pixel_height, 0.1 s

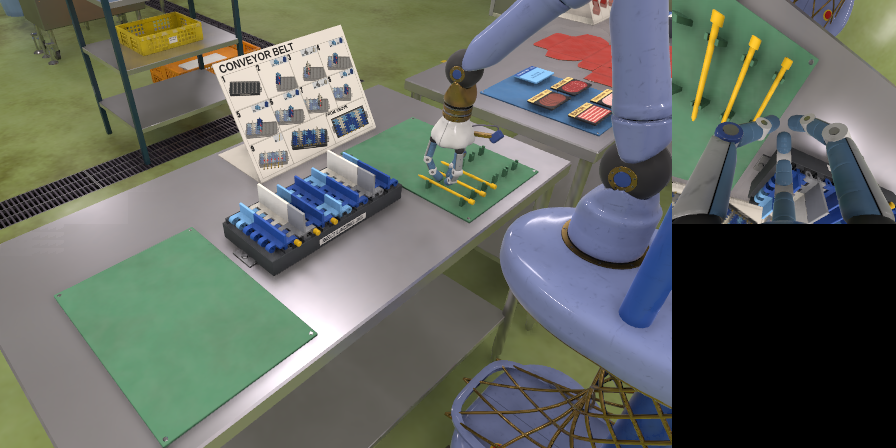R 247 647 986, -1 100 1, -72 0 -70, 12, tips 0 -14 146, 12 7 146, -12 7 146. Base. Camera 725, 0 62 78, 100 0 0

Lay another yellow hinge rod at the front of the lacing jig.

R458168078499501499509t500495500i505503500m495503500 B500500500
